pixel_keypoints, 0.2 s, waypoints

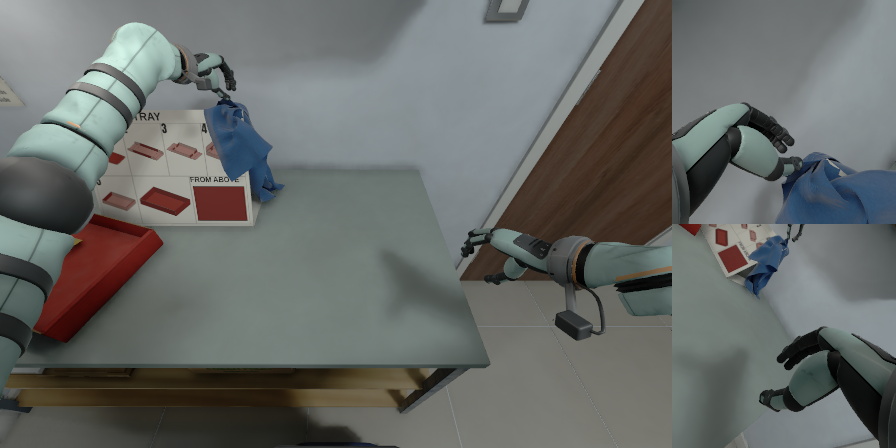R 242 68 433, -12 49 86, -48 -79 39, 39, tips 13 14 105, 18 65 105, 4 66 105. L -252 -312 603, 13 29 95, -24 94 -25, 16, tips 13 -25 104, 17 -54 105, 3 -54 105. Base. Head 0 36. Camera 1314, 0 -68 -73

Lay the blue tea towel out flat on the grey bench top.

R697509500654584498628535502t500500500i500500500m500500500 L363239518393315517396300513t500500500i500500500m500500500 B500499500 E501501
